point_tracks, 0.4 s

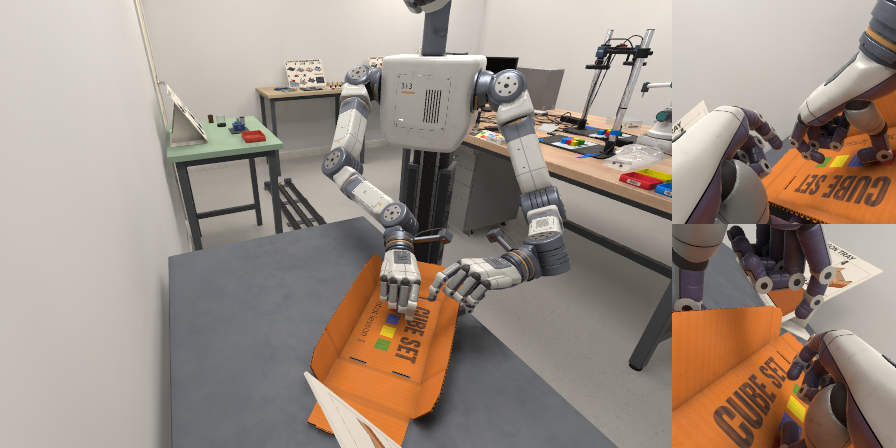R 138 189 707, -7 100 -1, -7 -2 -100, 22, tips 4 21 105, 17 72 107, 6 43 74, -10 40 66, -21 39 60. L 203 151 669, -62 77 14, 70 47 54, 46, tips 14 -4 119, 15 -86 120, 6 -44 75, -10 -40 66, -22 -39 60. Camera 1367, -1 -88 -47
0: (408.7, 257.9, 0.709)
1: (403.6, 316.1, 0.728)
2: (406.2, 321.3, 0.686)
3: (0.004, 0.021, 0.105)
4: (0.017, 0.072, 0.107)
5: (0.006, 0.043, 0.074)
6: (-0.010, 0.040, 0.066)
7: (-0.021, 0.039, 0.060)
10: (487.3, 255.3, 0.651)
11: (452.8, 309.9, 0.686)
12: (433.8, 297.8, 0.651)
13: (0.014, -0.004, 0.119)
14: (0.015, -0.086, 0.120)
15: (0.006, -0.044, 0.075)
16: (-0.010, -0.040, 0.066)
17: (-0.022, -0.039, 0.060)

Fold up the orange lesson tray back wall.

0: (402.9, 264.0, 0.724)
1: (399.4, 321.3, 0.743)
2: (401.1, 327.0, 0.694)
3: (0.016, 0.012, 0.106)
4: (0.017, 0.072, 0.108)
10: (461.3, 254.0, 0.644)
11: (428.8, 311.1, 0.672)
12: (411.9, 301.5, 0.634)
13: (0.016, -0.010, 0.118)
14: (0.015, -0.086, 0.119)
15: (0.006, -0.043, 0.075)
16: (-0.010, -0.041, 0.065)
17: (-0.021, -0.039, 0.060)
